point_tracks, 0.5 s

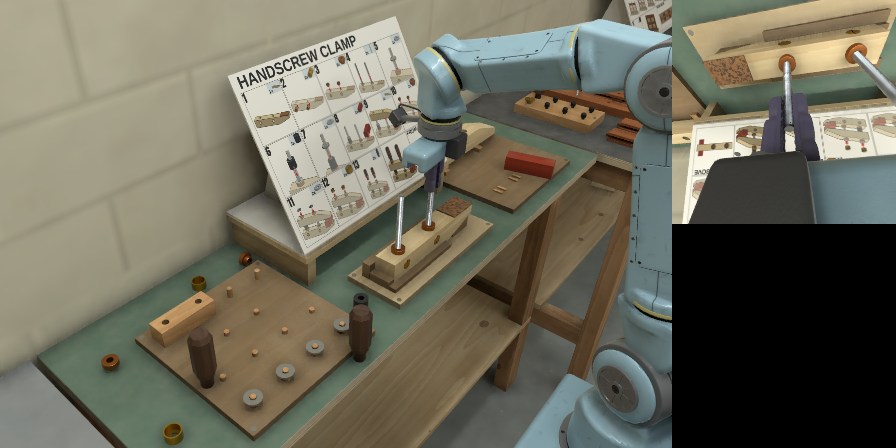R 164 -72 1015, 0 82 57, -60 45 -66, 8. Base. Camera 665, 0 -82 -57
0: (439.9, 113.6, 0.947)
1: (437.2, 176.5, 1.024)
2: (428.9, 183.4, 1.006)
base: (0.000, 0.000, 0.000)

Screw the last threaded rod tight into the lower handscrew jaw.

0: (440.1, 113.8, 0.946)
1: (438.9, 175.1, 1.028)
2: (426.2, 185.6, 1.000)
